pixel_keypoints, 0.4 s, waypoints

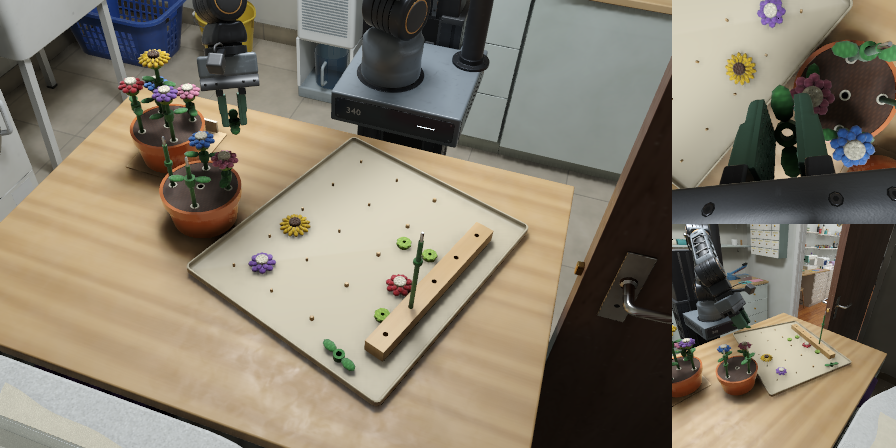R -172 -178 1121, 8 96 27, -98 13 -15, 18. Base. Camera 898, 2 -70 -71

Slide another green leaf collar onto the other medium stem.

R338226485350338482330337487 B500500500
